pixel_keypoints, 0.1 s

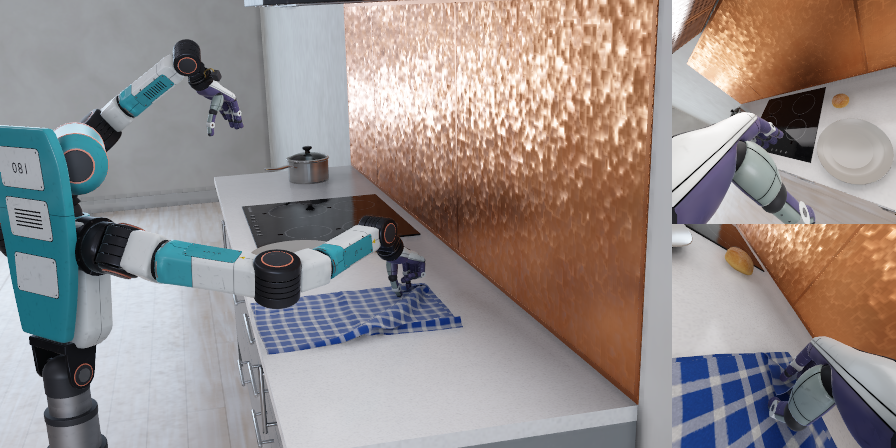R 170 160 2031, 11 93 34, 62 -33 72, 11, tips 15 26 122, 15 68 123, 6 36 87, -8 32 79, -18 32 70. L -295 -257 2183, 5 97 26, -56 24 -80, 93, tips 15 10 122, 21 -103 119, 4 -105 123, -13 -106 119, -28 -102 98. Camera 1615, -5 -96 -26

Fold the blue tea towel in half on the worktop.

R563530501562601499571592502t500498501i500500500m500500500r500500500l500500501 L386288500
